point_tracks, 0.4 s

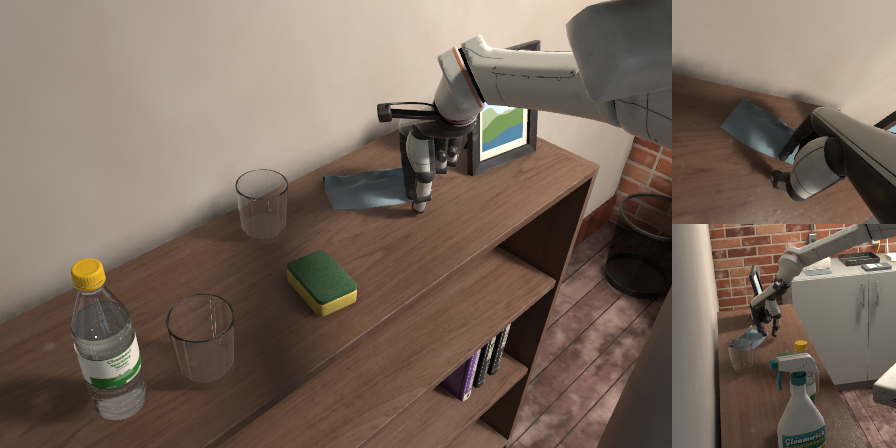R 133 -48 1131, -2 85 53, -15 -53 83, 9, tips 21 44 176, 22 86 178, 9 62 105, -14 57 94, -30 56 85. Camera 1631, 3 -79 -62
0: (420.5, 128.6, 1.067)
1: (416.3, 198.7, 1.119)
2: (412.1, 190.2, 1.143)
3: (0.021, 0.044, 0.176)
4: (0.022, 0.086, 0.178)
5: (0.009, 0.062, 0.105)
6: (-0.014, 0.057, 0.094)
7: (-0.030, 0.056, 0.085)

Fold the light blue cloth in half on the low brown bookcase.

0: (420.8, 126.8, 1.074)
1: (416.8, 196.7, 1.126)
2: (412.4, 188.1, 1.151)
4: (0.021, 0.090, 0.178)
